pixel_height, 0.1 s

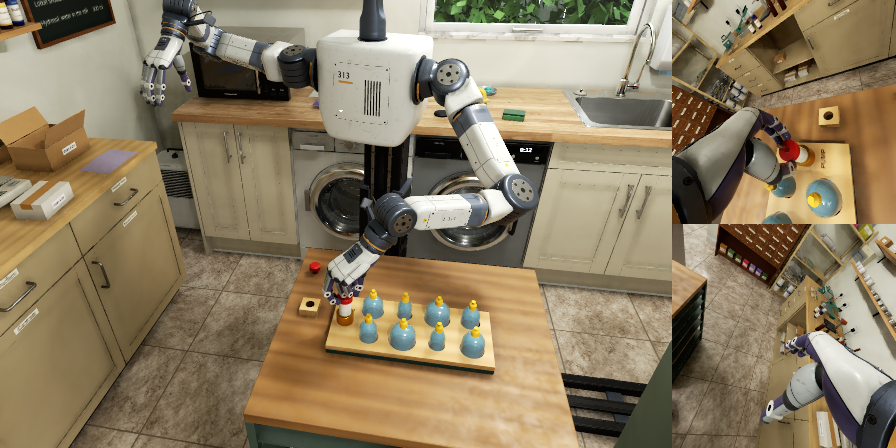R -427 385 1196, 0 100 0, -42 0 -91, 96, tips 15 -12 123, 21 106 124, 4 106 125, -13 107 122, -28 104 102. L 7 713 788, 0 100 0, 93 0 36, 31, tips 14 -23 124, 23 -70 125, 5 -69 125, -10 -43 56, -22 -42 51. Base. Camera 818, -1 55 83, 100 2 0

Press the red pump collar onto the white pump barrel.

R172093433t500500500 L343289114500500500515t501507500i500493500m501492500r500502504l501502504 B500500500
